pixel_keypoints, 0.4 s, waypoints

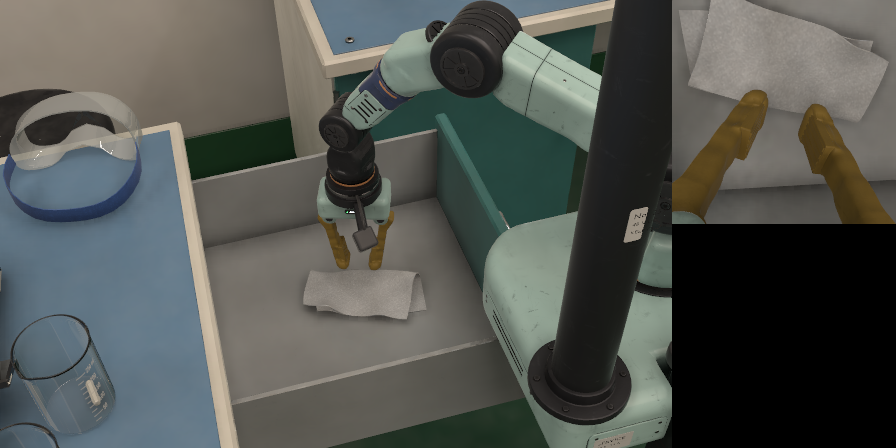R 30 41 1130, 7 70 71, -99 -3 13, 25. Camera 889, -7 -70 -71

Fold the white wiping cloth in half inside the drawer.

R518447502538547502508545501
